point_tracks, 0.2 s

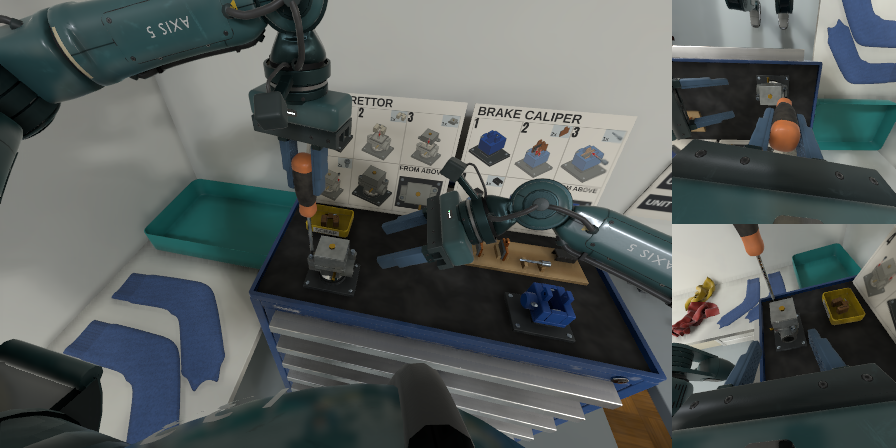R 87 32 465, -81 27 52, 22 -68 70, 66. L -42 -60 398, -1 72 69, -91 -29 29, 29. Base. Head 15 44. Camera 472, 0 -72 -70
0: (464.1, 222.6, 0.403)
1: (385.2, 262.7, 0.435)
2: (389.8, 224.6, 0.495)
10: (298.6, 91.5, 0.315)
11: (290.2, 176.2, 0.405)
12: (321.0, 184.9, 0.391)
base: (0.000, 0.000, 0.000)
head: (0.254, 0.770)

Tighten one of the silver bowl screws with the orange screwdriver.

0: (464.0, 222.8, 0.403)
1: (385.1, 262.8, 0.436)
2: (389.8, 224.7, 0.495)
10: (296.4, 91.1, 0.316)
11: (297.4, 180.4, 0.398)
12: (311.7, 179.7, 0.399)
